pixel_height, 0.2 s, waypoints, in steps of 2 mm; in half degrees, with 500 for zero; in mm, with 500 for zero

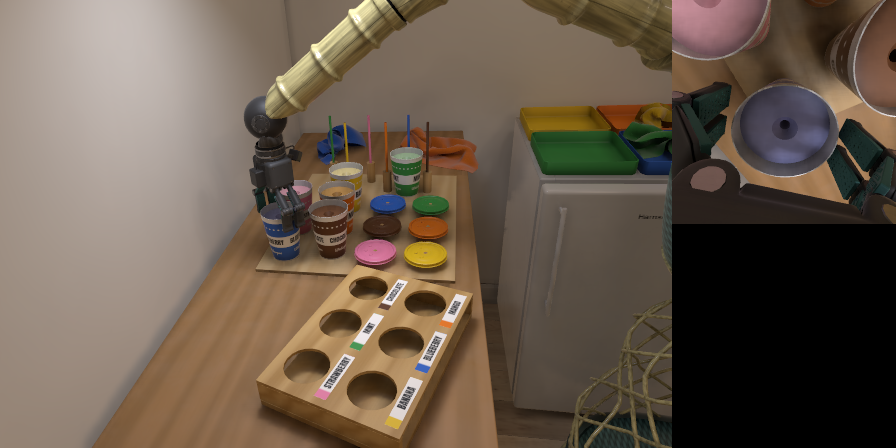R -167 532 981, 0 100 0, 57 0 -82, 107. Camera 1438, -4 49 87, 100 8 0

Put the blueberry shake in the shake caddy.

R280217453500500500474
